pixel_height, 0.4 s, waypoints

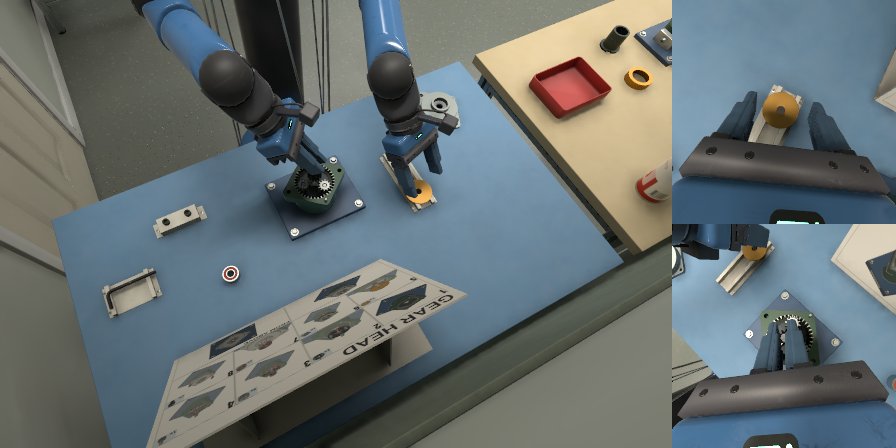R -16 631 396, 56 82 -10, -18 0 -98, 11. L 198 701 408, 40 82 -40, -71 0 -70, 67. Base. Camera 763, 3 92 40, 100 -3 0

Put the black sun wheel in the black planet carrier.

R314163131500501500489 L422178063500500500500 B500500500
